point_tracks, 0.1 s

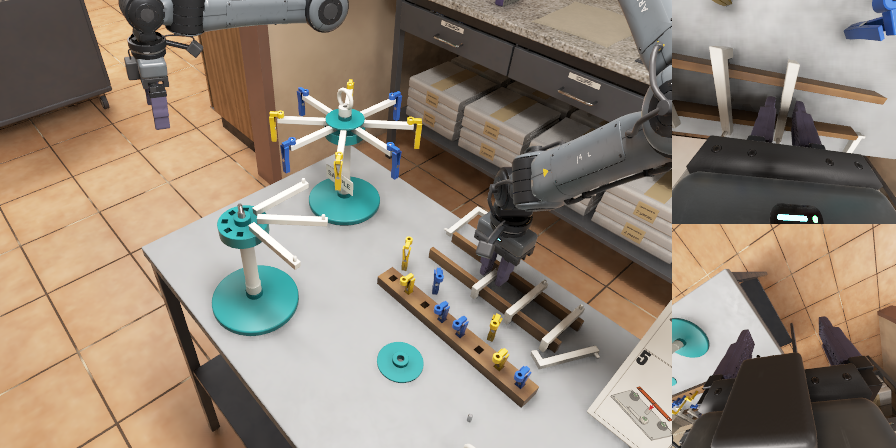R -369 -235 1094, -8 75 65, -39 -63 67, 94. L 303 93 1010, 1 73 68, -63 -52 57, 26. Base. Camera 1594, 0 -73 -68
0: (148.2, 53.7, 1.016)
1: (161.5, 123.3, 1.056)
2: (152.3, 96.7, 1.132)
10: (507.1, 225.9, 0.928)
11: (484.1, 264.8, 1.023)
12: (503.4, 278.6, 0.997)
base: (0.000, 0.000, 0.000)

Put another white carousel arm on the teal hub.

0: (148.3, 53.7, 1.016)
1: (161.6, 123.3, 1.056)
2: (152.4, 96.7, 1.132)
10: (507.0, 226.9, 0.928)
11: (483.9, 265.7, 1.023)
12: (503.3, 279.5, 0.997)
